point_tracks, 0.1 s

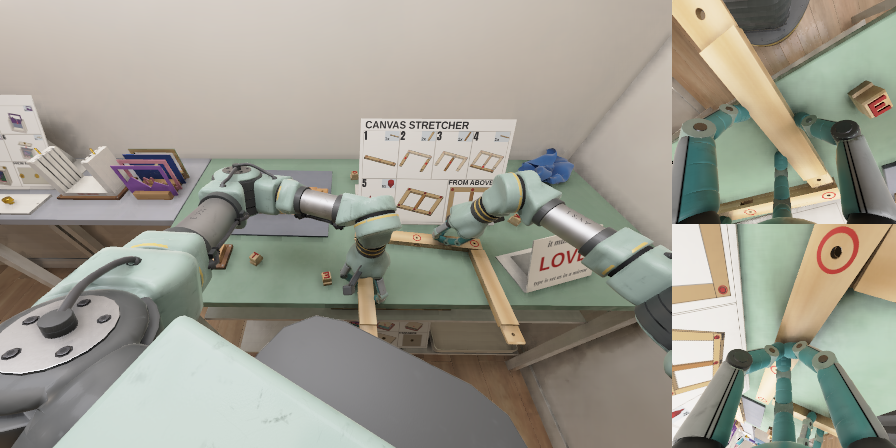R 294 35 691, -25 41 88, -34 81 -48, 0, tips 0 -6 146, 4 3 146, -5 3 147. L 70 145 610, 1 66 75, -100 0 1, 62, tips 0 21 147, 39 -27 147, -39 -28 147. Base. Head 27 48. Camera 1422, 0 -67 -75
0: (470.6, 217.0, 0.586)
1: (439.7, 232.4, 0.696)
2: (438.7, 238.3, 0.686)
3: (0.000, -0.006, 0.146)
4: (0.004, 0.003, 0.146)
5: (-0.005, 0.003, 0.147)
10: (367.9, 254.1, 0.520)
11: (346.9, 281.0, 0.611)
12: (379.7, 281.2, 0.610)
13: (0.000, 0.021, 0.147)
14: (0.039, -0.027, 0.147)
15: (-0.039, -0.028, 0.147)
base: (0.000, 0.000, 0.000)
head: (0.470, 0.840)

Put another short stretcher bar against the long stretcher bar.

0: (468.9, 218.9, 0.592)
1: (439.7, 227.3, 0.713)
2: (436.4, 247.3, 0.681)
3: (0.000, 0.023, 0.124)
4: (-0.032, -0.018, 0.109)
5: (0.032, -0.018, 0.109)
10: (368.0, 253.7, 0.521)
11: (350.0, 280.7, 0.612)
12: (376.7, 280.9, 0.611)
13: (0.000, 0.007, 0.141)
14: (0.040, -0.019, 0.147)
15: (-0.040, -0.019, 0.147)
base: (0.000, 0.000, 0.001)
